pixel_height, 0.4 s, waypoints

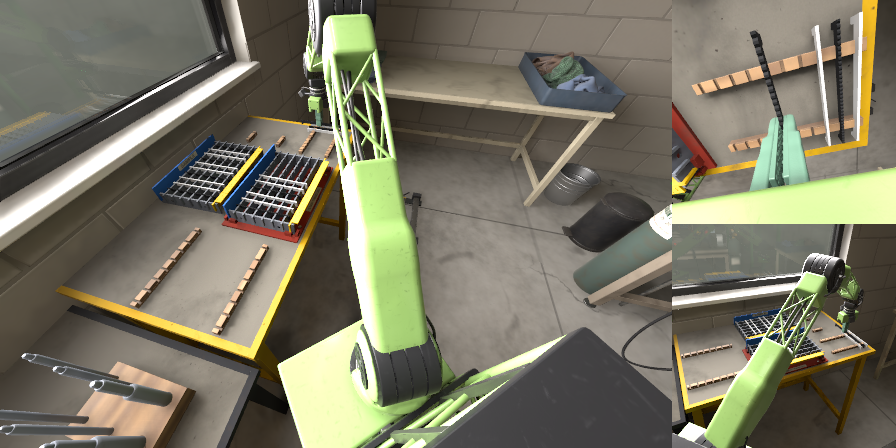R -73 553 1053, 0 100 1, 27 -1 96, 3. Base. Camera 627, 0 76 65, 100 0 0

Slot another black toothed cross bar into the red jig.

R305140086500500500497 B500500500
